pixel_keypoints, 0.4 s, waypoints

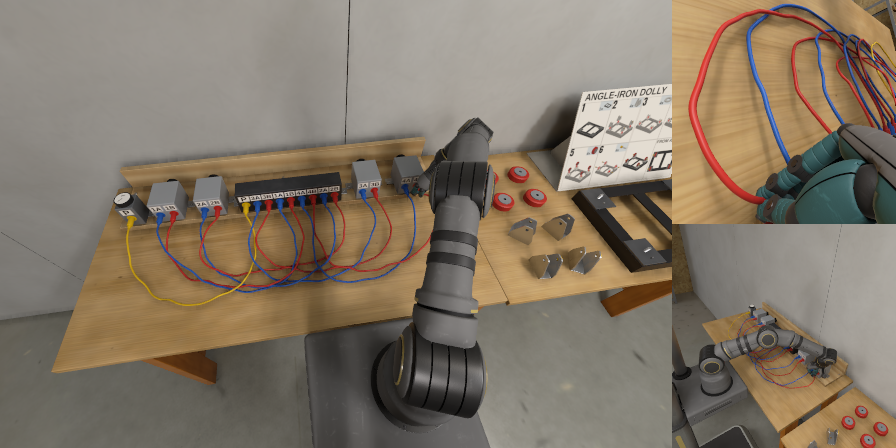R 249 -94 859, 1 27 96, -84 52 -14, 0, tips 16 35 104, 21 43 106, 6 47 106. Base. Head -9 55. Camera 1554, 0 -58 -82

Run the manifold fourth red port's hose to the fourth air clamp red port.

R595423503585447503579452503t502529483i494484492m497482489 B500500500 E500500
